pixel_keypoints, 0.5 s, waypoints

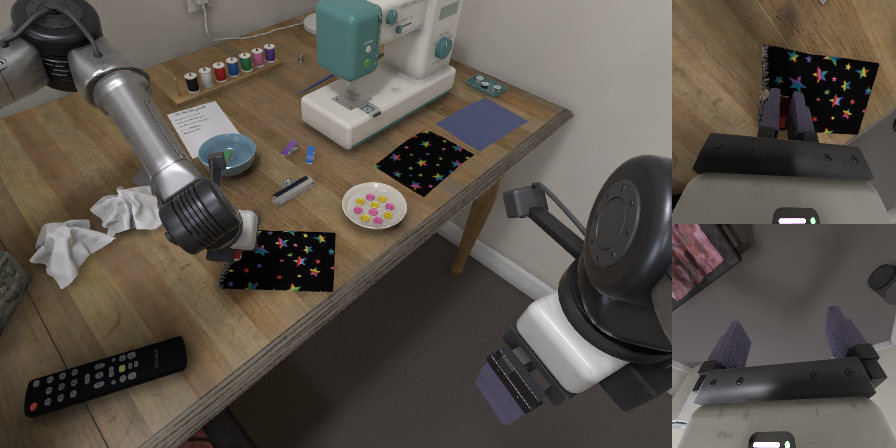R 173 116 332, 0 62 78, 90 -34 27, 94. L -162 22 675, 3 18 98, 100 7 -4, 14. Base. Camera 590, 2 -67 -74

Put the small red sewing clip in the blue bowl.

R793603501 L364349676400395641391390646 B500500500
